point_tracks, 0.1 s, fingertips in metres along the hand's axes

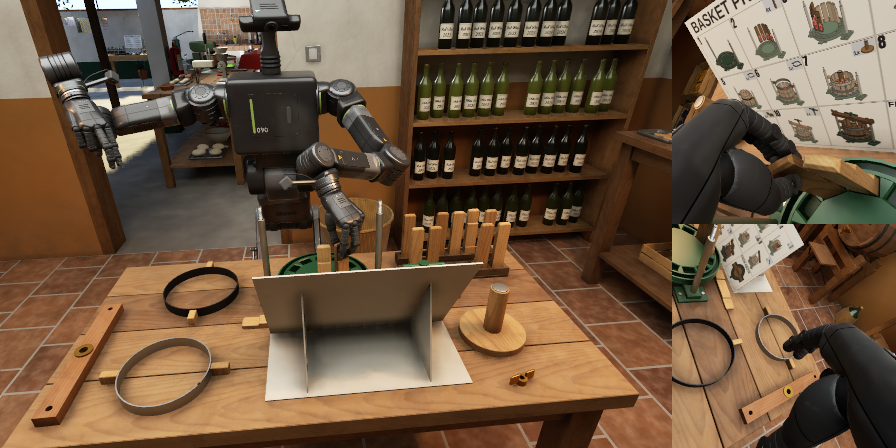R -558 -163 973, 2 89 45, 71 31 -64, 96, tips 15 -12 123, 23 106 124, 6 106 125, -10 40 66, -21 39 60. L 14 62 954, 3 90 43, -65 -31 69, 6, tips 15 -34 124, 24 -54 126, 6 -56 125, -10 -43 56, -22 -42 50. Base. Camera 664, -2 -89 -45
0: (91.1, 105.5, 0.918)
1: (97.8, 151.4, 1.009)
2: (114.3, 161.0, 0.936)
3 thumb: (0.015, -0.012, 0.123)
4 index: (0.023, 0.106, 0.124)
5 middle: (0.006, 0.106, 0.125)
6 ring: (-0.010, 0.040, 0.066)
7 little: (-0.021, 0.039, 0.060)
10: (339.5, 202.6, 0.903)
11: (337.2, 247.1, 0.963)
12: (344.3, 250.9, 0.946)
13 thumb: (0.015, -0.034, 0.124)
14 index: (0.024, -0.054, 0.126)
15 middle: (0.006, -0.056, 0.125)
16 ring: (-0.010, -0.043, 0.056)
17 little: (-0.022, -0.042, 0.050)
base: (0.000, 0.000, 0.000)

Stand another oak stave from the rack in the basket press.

0: (91.2, 105.6, 0.918)
1: (97.9, 151.5, 1.009)
2: (114.4, 161.1, 0.936)
6 ring: (-0.010, 0.041, 0.066)
7 little: (-0.022, 0.039, 0.060)
10: (339.8, 203.2, 0.904)
11: (338.3, 248.0, 0.963)
12: (343.8, 251.0, 0.949)
13 thumb: (0.016, -0.034, 0.124)
14 index: (0.024, -0.053, 0.126)
15 middle: (0.006, -0.055, 0.125)
16 ring: (-0.011, -0.043, 0.056)
